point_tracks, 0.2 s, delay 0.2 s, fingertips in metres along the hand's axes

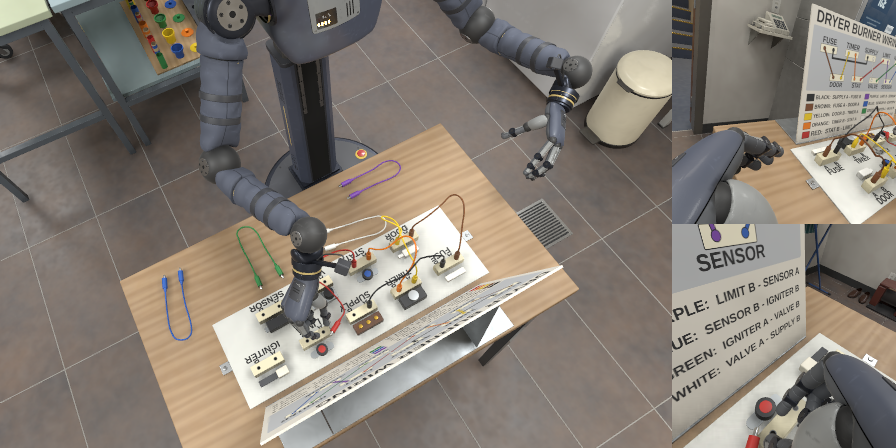R -33 224 1099, 38 63 67, -62 72 -32, 9, tips 15 30 124, 15 64 126, 6 43 73, -10 41 64, -21 39 59. L 421 -165 1183, -74 52 43, -27 -81 53, 96, tips 15 12 123, 21 -106 124, 4 -106 125, -13 -107 122, -28 -104 102. Camera 1131, -4 -46 -89
0: (295.2, 297.1, 1.018)
1: (323.7, 321.8, 1.103)
2: (315.4, 332.2, 1.094)
3 thumb: (0.015, 0.030, 0.124)
4 index: (0.015, 0.064, 0.126)
5 middle: (0.006, 0.043, 0.073)
6 ring: (-0.010, 0.041, 0.064)
7 little: (-0.021, 0.039, 0.059)
10: (564.5, 120.5, 1.131)
11: (505.4, 134.3, 1.213)
12: (528.2, 170.9, 1.152)
13 thumb: (0.015, 0.012, 0.123)
14 index: (0.021, -0.106, 0.124)
15 middle: (0.004, -0.106, 0.125)
16 ring: (-0.013, -0.107, 0.122)
17 little: (-0.028, -0.104, 0.102)

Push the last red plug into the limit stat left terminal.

0: (297.2, 303.0, 1.002)
1: (323.4, 322.0, 1.098)
2: (315.8, 333.8, 1.088)
3 thumb: (0.015, 0.029, 0.124)
5 middle: (0.006, 0.044, 0.074)
6 ring: (-0.010, 0.041, 0.065)
